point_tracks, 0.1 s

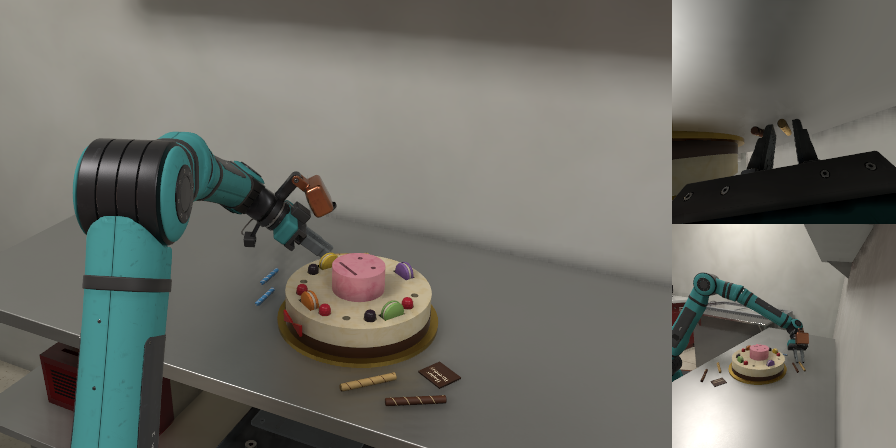R -19 56 1460, 76 56 33, -8 -42 91, 24. Camera 1489, 1 -91 -43
0: (278.9, 216.9, 1.420)
1: (326.3, 255.5, 1.440)
2: (324.7, 245.6, 1.480)

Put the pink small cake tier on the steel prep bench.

0: (279.7, 207.3, 1.408)
1: (326.9, 247.0, 1.427)
2: (325.7, 237.0, 1.467)
